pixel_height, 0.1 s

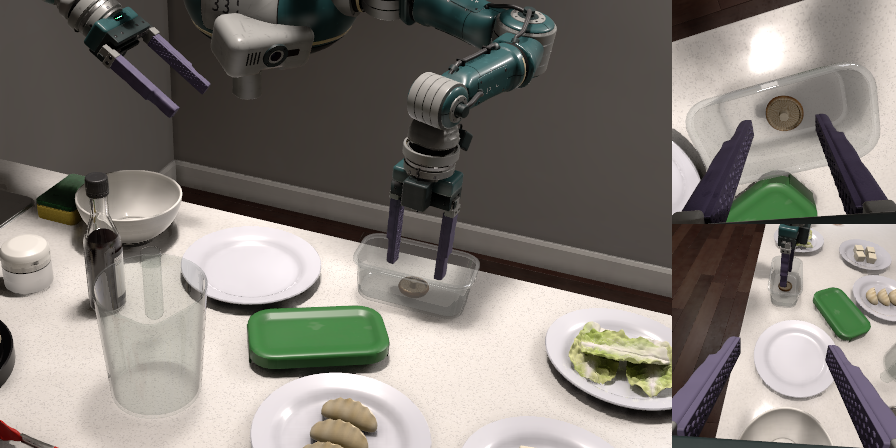R -175 444 1061, 77 57 -27, -33 0 -95, 80. L 143 616 948, 0 100 0, 87 0 -49, 58. Camera 673, 3 51 86, 100 -6 0

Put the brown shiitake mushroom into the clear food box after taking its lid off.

R184094228 L417249075500500500500
